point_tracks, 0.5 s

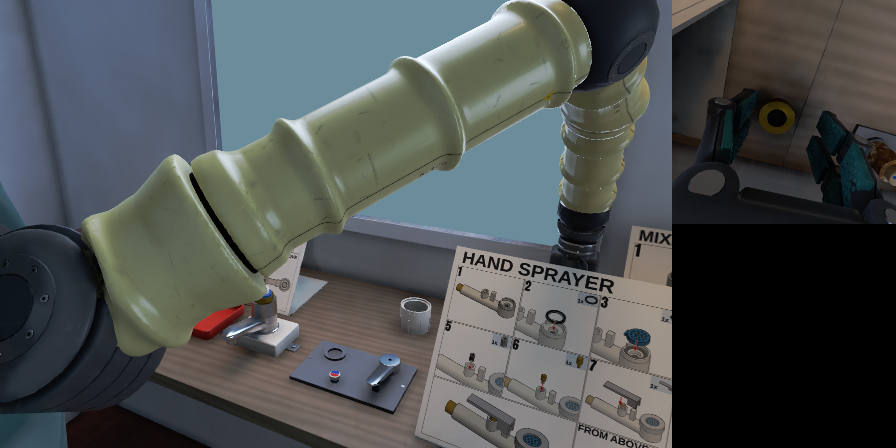R 441 189 929, -1 94 34, -89 -16 43, 66. Base. Camera 556, 1 -94 -34
0: (572.3, 264.0, 0.889)
1: (586.1, 325.9, 0.911)
2: (537.8, 315.0, 0.948)
base: (0.000, 0.000, 0.000)

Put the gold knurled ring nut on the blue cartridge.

0: (570.1, 271.6, 0.904)
1: (584.4, 332.3, 0.925)
2: (536.9, 321.5, 0.963)
